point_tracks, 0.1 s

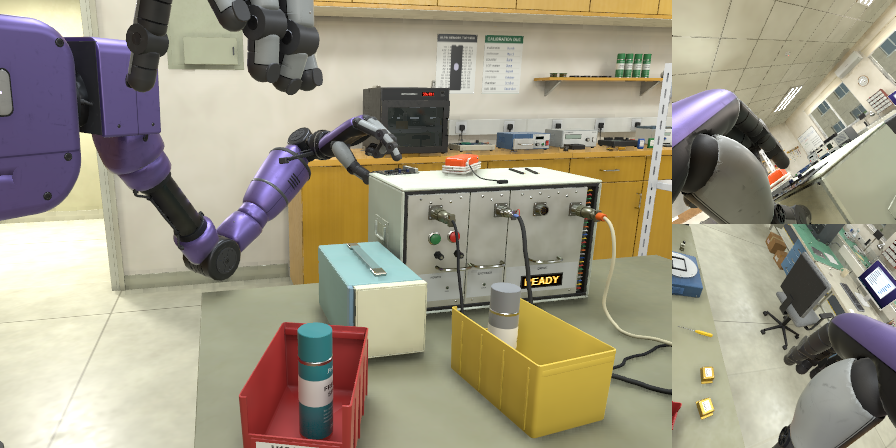R -116 -146 481, 0 97 24, 85 12 -51, 168, tips 26 -18 216, 37 182 218, 7 183 219, -22 184 213, -49 181 180. L 134 -153 1389, 63 66 -40, -41 73 55, 39, tips 26 -37 218, 27 -127 220, 11 -76 130, -17 -70 116, -37 -68 104. Camera 503, 0 -97 -24
0: (202.8, -76.9, 0.452)
1: (144.2, 69.0, 0.529)
2: (292.2, 62.3, 0.432)
3: (0.026, -0.018, 0.216)
4: (0.037, 0.182, 0.218)
5: (0.007, 0.183, 0.219)
6: (-0.022, 0.184, 0.213)
7: (-0.049, 0.181, 0.180)
10: (356.0, 139.5, 1.437)
11: (380.0, 174.6, 1.405)
12: (390.0, 157.5, 1.373)
13: (0.026, -0.037, 0.218)
14: (0.027, -0.127, 0.220)
15: (0.011, -0.076, 0.130)
16: (-0.017, -0.070, 0.116)
17: (-0.037, -0.068, 0.104)

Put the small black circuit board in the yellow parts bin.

0: (203.0, -76.7, 0.452)
1: (144.5, 69.2, 0.529)
2: (292.5, 62.5, 0.433)
10: (355.8, 141.7, 1.439)
11: (380.8, 175.6, 1.403)
12: (390.3, 157.8, 1.372)
14: (0.026, -0.126, 0.220)
16: (-0.017, -0.071, 0.115)
17: (-0.037, -0.068, 0.105)
